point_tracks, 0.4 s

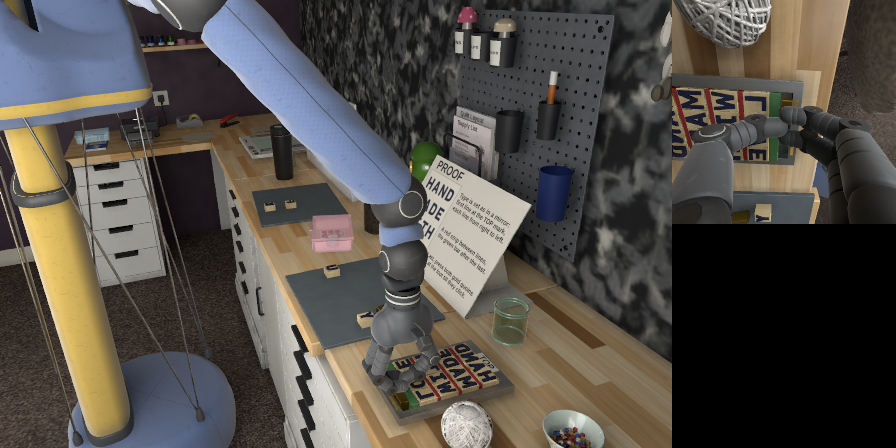R 120 294 963, 4 91 41, -95 16 -27, 0, tips 0 -7 157, 15 4 159, -15 4 159. Base. Camera 1460, -4 -91 -41
0: (401.3, 328.9, 0.914)
1: (405.4, 381.8, 0.965)
2: (395.5, 384.5, 0.960)
3: (0.000, -0.007, 0.157)
4: (0.015, 0.004, 0.159)
5: (-0.015, 0.004, 0.159)
base: (0.000, 0.000, 0.000)

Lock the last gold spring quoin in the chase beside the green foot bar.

0: (393.3, 286.4, 0.987)
1: (400.1, 337.8, 1.038)
2: (385.9, 339.3, 1.035)
3: (0.000, -0.020, 0.160)
4: (0.015, 0.016, 0.159)
5: (-0.015, 0.017, 0.160)
